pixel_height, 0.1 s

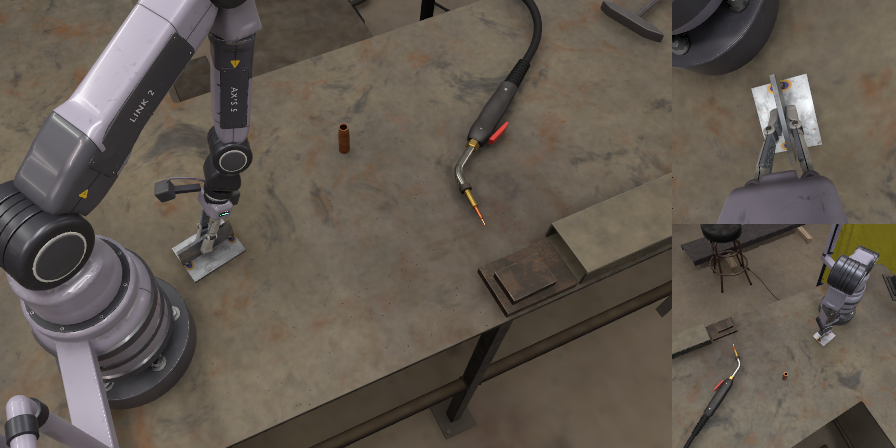R -249 884 510, -35 90 -26, -60 0 80, 6. Camera 919, -3 85 52, 100 4 0

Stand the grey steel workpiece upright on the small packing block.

R203239037500499500494
